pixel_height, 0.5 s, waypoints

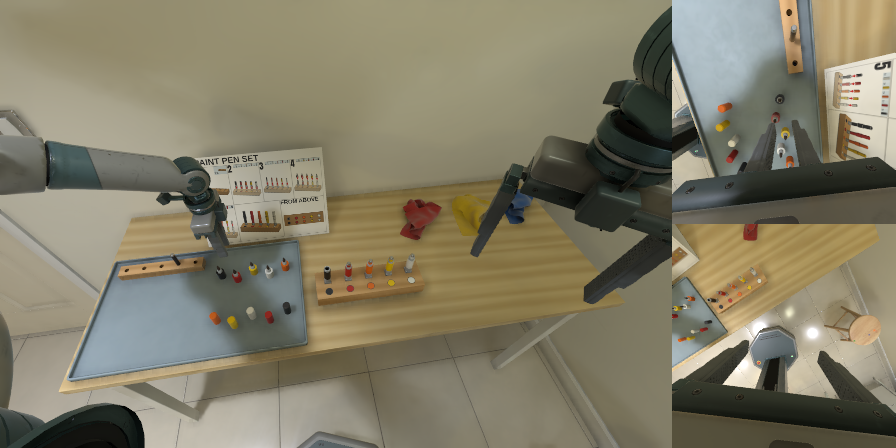R 260 327 215, 0 100 -1, 86 0 -51, 128. L -323 673 509, 1 100 0, -15 0 99, 30. Base. Camera 815, 0 75 67, 100 0 0

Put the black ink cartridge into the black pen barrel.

R532266488 L172247116500500501500 B500500500
